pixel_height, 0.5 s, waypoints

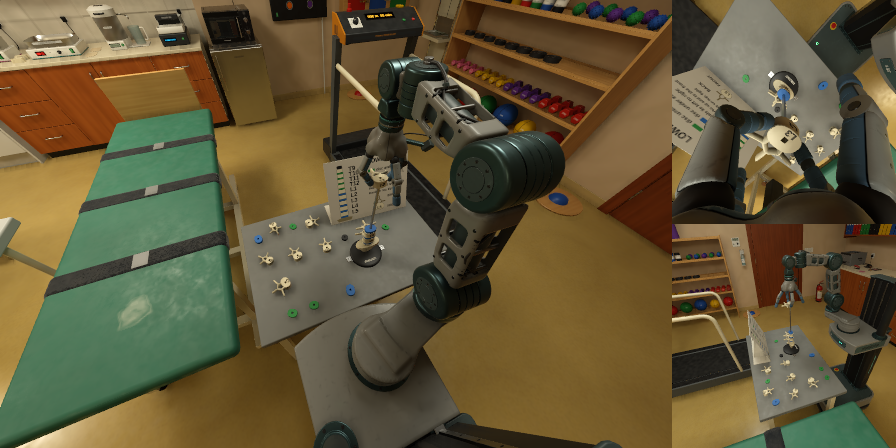R 130 434 515, 0 100 0, -94 0 -34, 41, tips 0 -30 156, 97 0 156, 0 30 156, -98 0 156. Base. Head -22 52. Camera 858, 0 78 62, 100 0 0

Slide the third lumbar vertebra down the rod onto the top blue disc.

R379180415500500500485t500510496i501500499m500483493r500500500 B500500500
